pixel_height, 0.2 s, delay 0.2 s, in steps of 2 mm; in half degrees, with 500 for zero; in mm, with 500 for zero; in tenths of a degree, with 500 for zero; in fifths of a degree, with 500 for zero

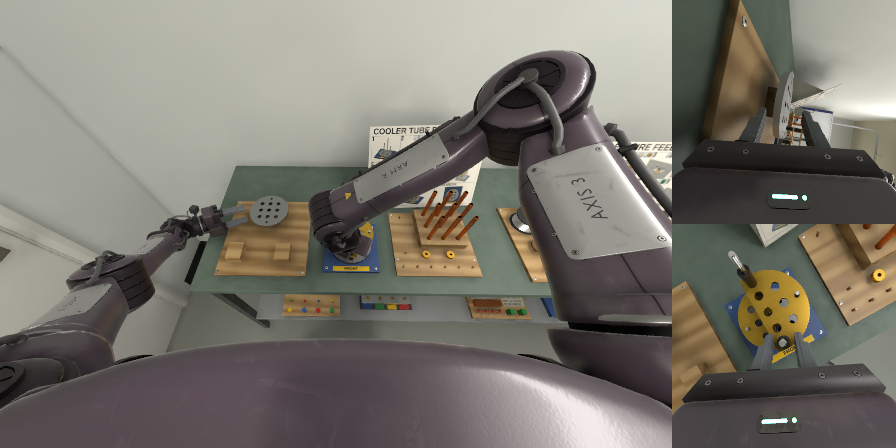R 51 578 317, 19 90 39, 90 0 -44, 29. L -333 651 475, 86 20 48, 18 -98 10, 51. Base. Head 0 56. Camera 1563, 0 83 55, 100 0 0

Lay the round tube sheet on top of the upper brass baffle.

R352240498 L245213455 B500500500
